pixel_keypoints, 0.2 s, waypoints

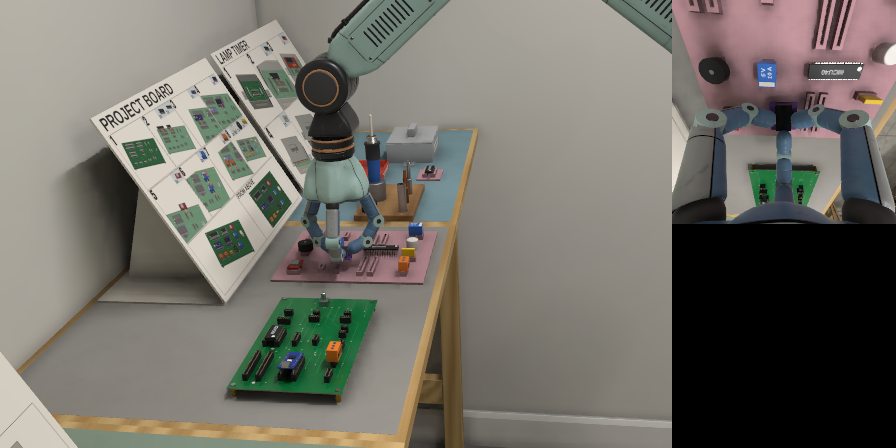R 8 44 1228, 8 93 35, 77 17 -62, 19, tips 0 -19 132, 14 9 133, -14 8 132. Camera 1354, -8 -93 -36

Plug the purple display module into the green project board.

R496411496497528492509532500t500504498i497496498m502499499
